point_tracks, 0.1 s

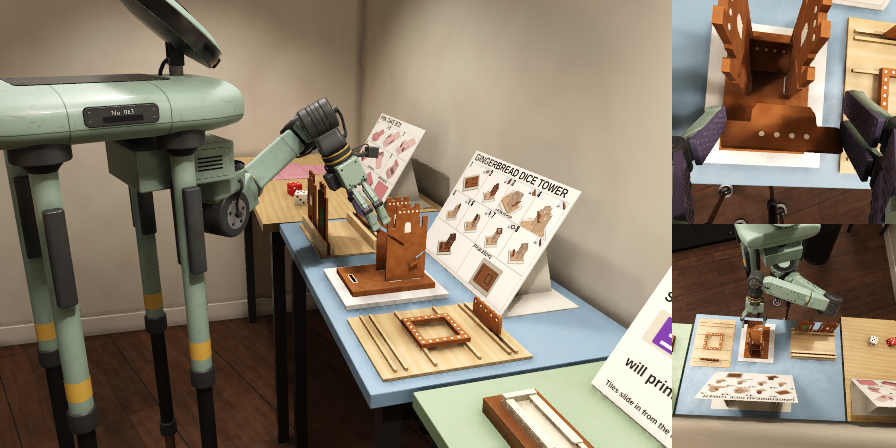R 76 -14 1216, 46 82 35, 33 21 -92, 92. Base. Camera 1418, 1 -95 -32
0: (344.8, 170.3, 1.174)
1: (360.0, 212.0, 1.267)
2: (379.7, 222.0, 1.164)
base: (0.000, 0.000, 0.000)

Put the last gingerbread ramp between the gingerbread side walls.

0: (348.4, 168.7, 1.189)
1: (362.7, 210.6, 1.279)
2: (380.6, 220.2, 1.184)
